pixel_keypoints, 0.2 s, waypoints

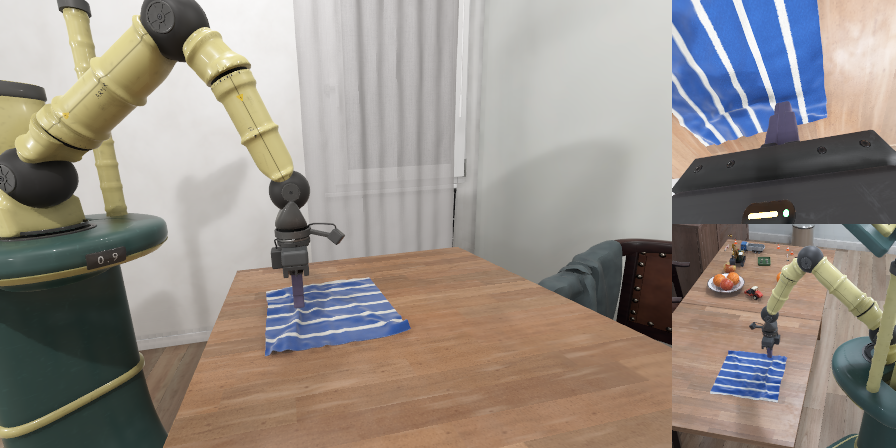R -75 155 607, 5 98 21, 15 20 -97, 0. Camera 339, -5 -98 -21

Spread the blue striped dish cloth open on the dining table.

R446540454451624456451632455
